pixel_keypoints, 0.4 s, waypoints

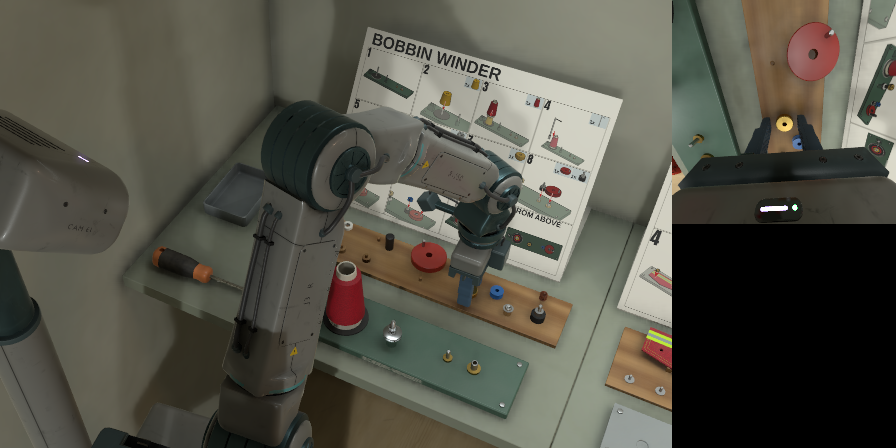R 208 99 1329, -1 70 72, 45 -64 62, 37. Base. Camera 1046, 1 -70 -72

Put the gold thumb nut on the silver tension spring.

R643512497630602504636581492 B500500500
